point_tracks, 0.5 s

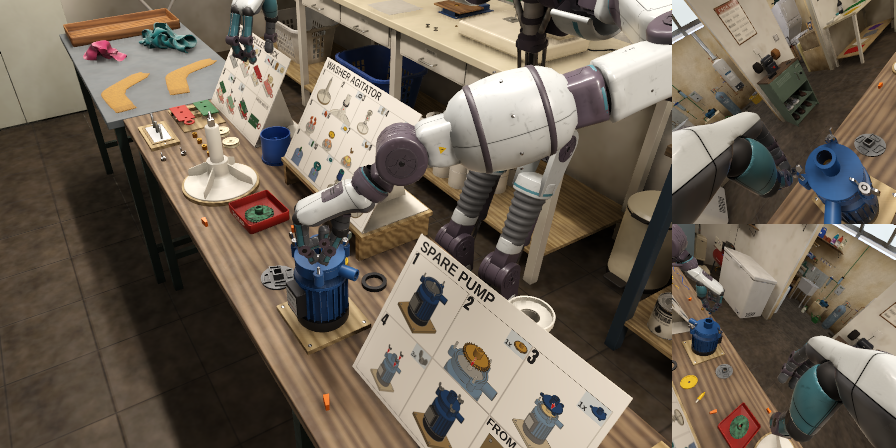R -176 -394 1281, 2 81 59, -57 49 -65, 49, tips 21 23 153, 33 92 155, 9 93 154. L -30 58 1019, -7 81 58, 99 -1 12, 0, tips 21 -50 153, 25 -69 154, 9 -55 79. Base. Camera 879, -2 -81 -59
0: (251.6, -6.8, 1.210)
1: (267.3, 44.4, 1.304)
2: (247.1, 53.3, 1.258)
3: (0.021, 0.023, 0.153)
4: (0.033, 0.092, 0.155)
5: (0.009, 0.093, 0.154)
10: (322.0, 199.4, 0.949)
11: (324.1, 254.9, 1.020)
12: (313.0, 255.1, 1.018)
13: (0.021, -0.050, 0.153)
14: (0.025, -0.069, 0.154)
15: (0.009, -0.055, 0.079)
base: (0.000, 0.000, 0.000)

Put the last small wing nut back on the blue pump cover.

0: (251.3, -7.0, 1.211)
1: (267.0, 44.3, 1.304)
2: (246.8, 53.1, 1.258)
4: (0.034, 0.093, 0.154)
5: (0.008, 0.093, 0.154)
10: (321.2, 204.6, 0.956)
11: (323.5, 259.7, 1.027)
12: (312.3, 259.9, 1.024)
13: (0.023, -0.060, 0.150)
14: (0.026, -0.060, 0.150)
15: (0.009, -0.056, 0.079)
